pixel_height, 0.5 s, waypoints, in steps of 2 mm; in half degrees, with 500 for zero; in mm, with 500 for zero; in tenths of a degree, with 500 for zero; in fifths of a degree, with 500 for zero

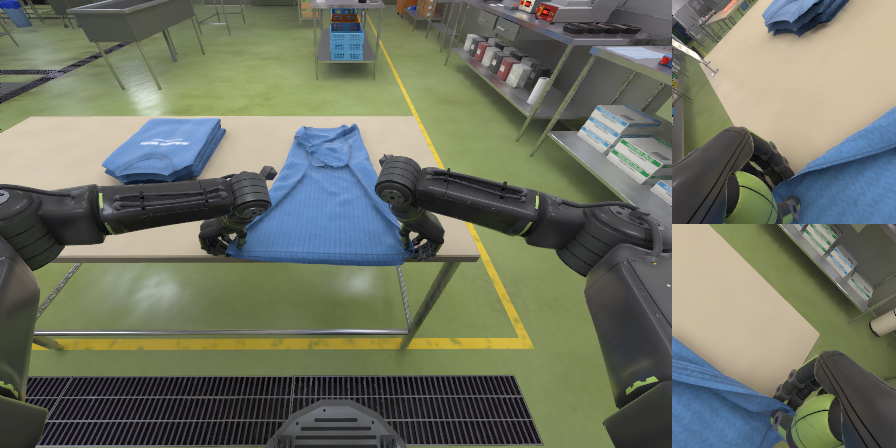R 171 473 367, -17 99 -2, 98 17 14, 0, tips 17 43 122, 23 57 126, 4 58 125, -13 51 121, -28 53 109. L -248 487 385, -1 100 0, 96 1 -29, 17, tips 16 -33 123, 21 -62 124, 4 -67 125, -12 -62 122, -27 -64 109. Base. Head 0 47. Camera 1301, 0 73 68, 100 0 0

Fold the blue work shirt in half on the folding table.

R408245414t502525487i497482493m501492496r500501501l500501500 L233243407500500500483t501484495i500510498m500508498r500504500l500504500 B499500500
